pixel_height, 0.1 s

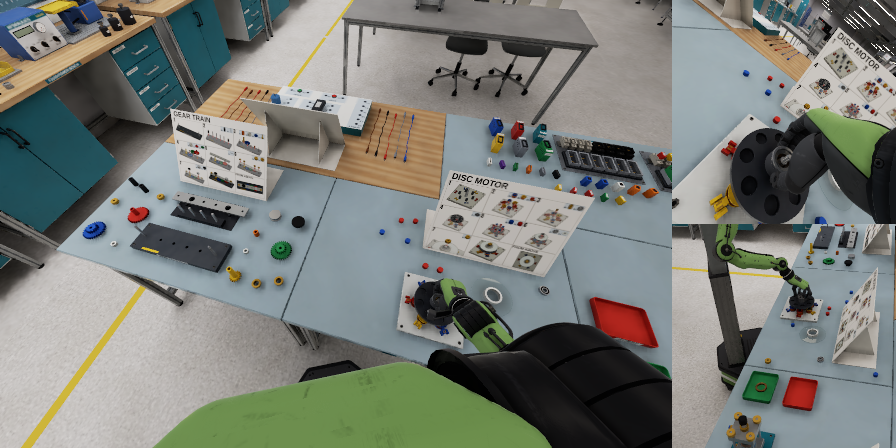R 311 773 238, 0 100 0, 24 0 97, 34, tips 15 22 124, 24 71 125, 6 71 125, -10 42 56. Base. Head -10 56. Camera 856, 0 83 56, 100 0 0

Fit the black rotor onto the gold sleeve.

R438300082500500500485t503528491i498485496m500487496r500500500 B500500500
